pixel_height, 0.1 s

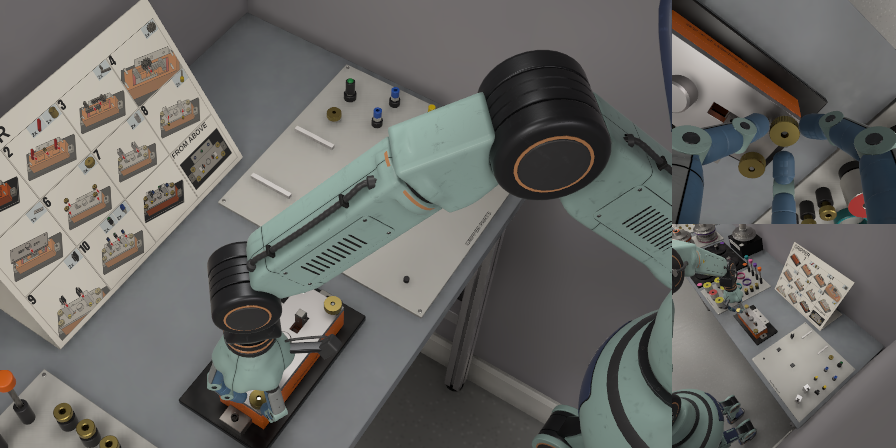R -95 1071 506, -1 100 0, -45 -1 -89, 27, tips 0 -22 147, 18 11 146, -19 11 146. Base. Camera 1153, 0 81 58, 100 0 0

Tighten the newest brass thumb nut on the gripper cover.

R258393082500445500501t500501500i500500500m500500500
